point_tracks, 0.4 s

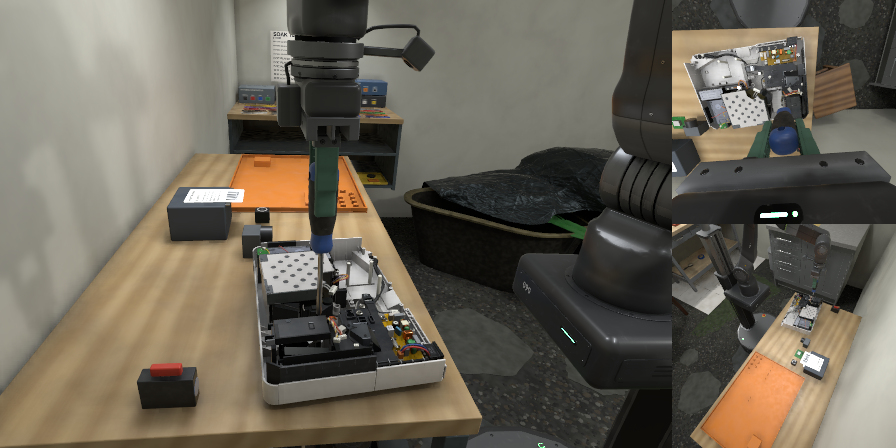R -15 -28 430, -4 91 42, 17 42 -89, 32. Camera 379, 5 -91 -41
0: (323.8, 76.8, 0.380)
1: (317.6, 188.0, 0.454)
2: (324.7, 205.5, 0.407)

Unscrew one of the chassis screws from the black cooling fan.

0: (322.1, 75.4, 0.379)
1: (316.8, 188.4, 0.449)
2: (322.4, 202.8, 0.410)
